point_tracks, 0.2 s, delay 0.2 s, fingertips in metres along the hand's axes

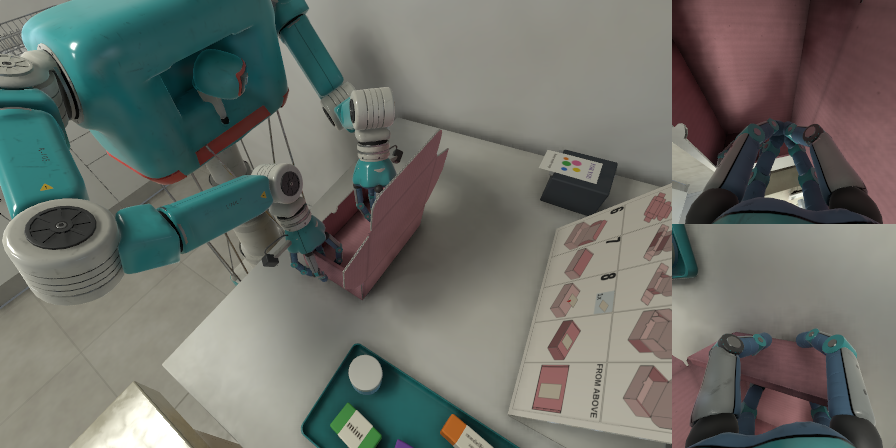R -28 90 666, 35 75 56, -7 -58 82, 40, tips 0 -27 123, 27 0 123, 0 27 123, -27 0 123. L 84 -14 658, 9 89 44, 99 -13 5, 0, tips 0 5 123, 6 0 123, 0 -5 123, -6 0 124. Base. Camera 605, -11 -64 -76
0: (298.1, 223.1, 0.599)
1: (322.3, 276.3, 0.642)
2: (321.4, 256.6, 0.691)
3 thumb: (0.000, -0.027, 0.123)
4 index: (0.027, 0.000, 0.123)
5 middle: (0.000, 0.027, 0.123)
6 ring: (-0.027, 0.000, 0.123)
10: (372.9, 159.6, 0.605)
11: (380.1, 215.8, 0.658)
12: (370.6, 217.0, 0.657)
13 thumb: (0.000, 0.005, 0.123)
14 index: (0.006, 0.000, 0.123)
15 middle: (0.000, -0.005, 0.123)
16 ring: (-0.006, 0.000, 0.124)
base: (0.000, 0.000, 0.000)

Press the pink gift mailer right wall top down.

0: (298.3, 222.1, 0.602)
1: (323.6, 271.1, 0.653)
2: (322.8, 257.8, 0.686)
3 thumb: (0.000, -0.016, 0.123)
4 index: (0.016, 0.000, 0.123)
5 middle: (0.000, 0.016, 0.123)
6 ring: (-0.016, 0.000, 0.123)
10: (367.7, 173.4, 0.580)
11: (374.2, 229.3, 0.639)
12: (364.1, 230.4, 0.638)
13 thumb: (0.000, -0.022, 0.101)
14 index: (-0.030, 0.000, 0.089)
15 middle: (0.000, 0.032, 0.088)
16 ring: (0.032, 0.000, 0.087)
